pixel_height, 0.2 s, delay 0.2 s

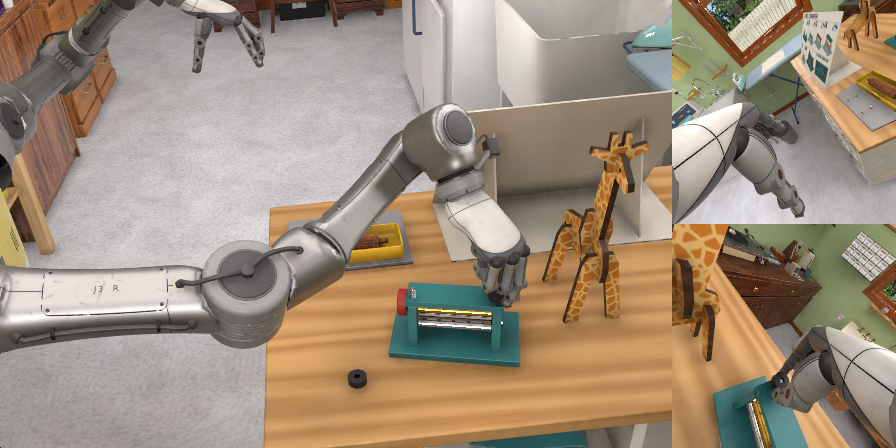R 174 646 777, 1 100 0, 50 0 -86, 12, tips 15 31 134, 16 69 136, 7 48 68, -11 47 60. L -256 492 1343, 0 100 0, -98 0 -17, 104, tips 9 10 133, 25 -112 135, 6 -113 135, -11 -113 131. Camera 758, -5 55 83, 100 8 0

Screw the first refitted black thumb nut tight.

R497290113500500500508t499493500i499507500m500500501r500499501 L227063266500500500500
